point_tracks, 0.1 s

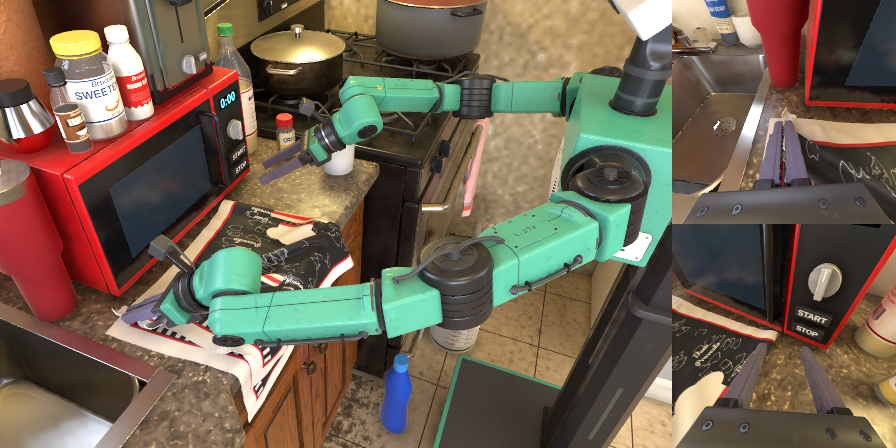R -144 -111 1019, -86 41 32, 0 -62 78, 51. L -320 142 769, -81 31 49, 23 -61 76, 3. Camera 622, 0 -78 -62
0: (314.6, 143.4, 0.981)
1: (264.3, 179.2, 0.992)
2: (267.9, 160.9, 1.047)
10: (181.8, 294.8, 0.710)
11: (135.7, 307.6, 0.778)
12: (127.7, 318.6, 0.761)

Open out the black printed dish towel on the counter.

0: (314.5, 143.4, 0.981)
1: (264.2, 179.3, 0.992)
2: (267.9, 161.0, 1.047)
10: (181.5, 297.6, 0.712)
11: (136.7, 309.8, 0.782)
12: (127.7, 322.2, 0.763)
